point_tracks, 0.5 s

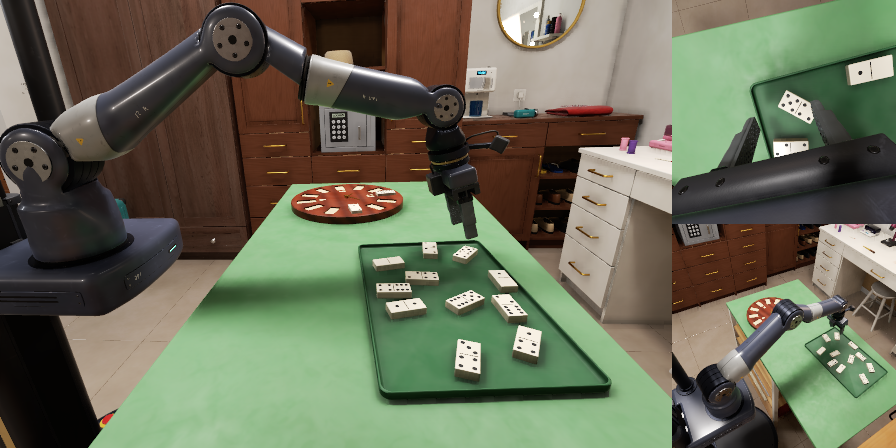R 241 1 681, 30 89 35, 4 35 -93, 64. Base. Camera 316, -4 -93 -35
0: (449.9, 163.8, 0.639)
1: (454.2, 216.0, 0.720)
2: (470.8, 231.7, 0.641)
base: (0.000, 0.000, 0.000)

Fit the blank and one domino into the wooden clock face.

0: (488.3, 186.5, 0.543)
1: (490.3, 243.8, 0.623)
2: (512.8, 266.4, 0.545)
